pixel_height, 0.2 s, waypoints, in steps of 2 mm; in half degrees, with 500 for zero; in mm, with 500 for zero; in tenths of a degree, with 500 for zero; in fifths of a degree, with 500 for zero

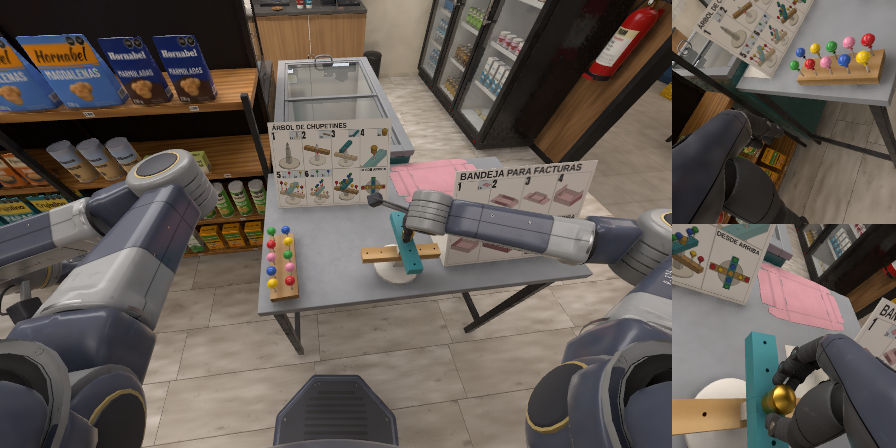R 190 524 378, -1 100 0, 41 1 91, 28, tips 14 25 124, 24 68 125, 5 68 126, -10 42 56, -22 42 51. L -437 499 226, 0 100 -1, -55 -1 -83, 96, tips 15 12 123, 21 -106 124, 4 -106 125, -13 -107 122, -28 -104 102. Base. Head 0 52. Camera 1521, 0 79 61, 100 0 0

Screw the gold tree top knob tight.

R407232499500449500507t500496500i500504500m500504500r500500501l501500501 L134282511t500500500
